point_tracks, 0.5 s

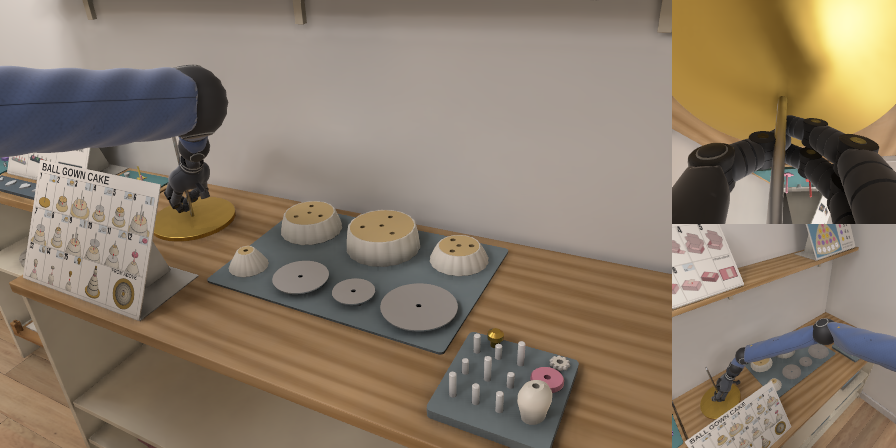R -424 -63 1706, -28 49 83, -79 36 -49, 0, tips 0 -4 174, 15 6 177, -15 5 176. Base. Camera 788, -10 -87 -49
0: (188.3, 177.3, 1.607)
1: (188.1, 199.5, 1.711)
2: (181.6, 201.9, 1.701)
3: (0.000, -0.004, 0.174)
4: (0.015, 0.006, 0.177)
5: (-0.015, 0.005, 0.176)
base: (0.000, 0.000, 0.000)

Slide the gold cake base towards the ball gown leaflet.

0: (187.8, 179.2, 1.595)
1: (187.6, 201.4, 1.699)
2: (181.1, 203.9, 1.689)
3: (0.000, 0.020, 0.159)
4: (0.015, -0.016, 0.166)
5: (-0.015, -0.015, 0.166)
